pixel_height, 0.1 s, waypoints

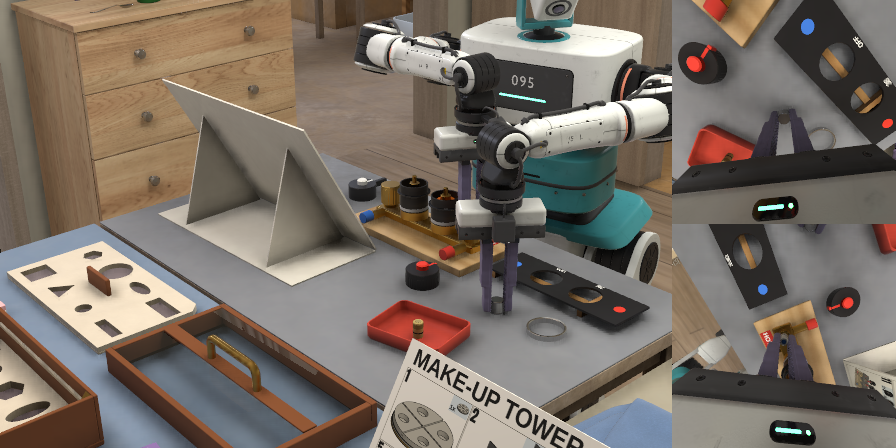R 212 722 1606, 0 100 0, -99 0 -16, 14. L 226 773 1406, 0 100 0, 100 0 0, 21. Base. Camera 791, -1 41 91, 100 3 0

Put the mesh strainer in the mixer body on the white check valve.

R472223062500499500496 L496300018500501500495 B500500500
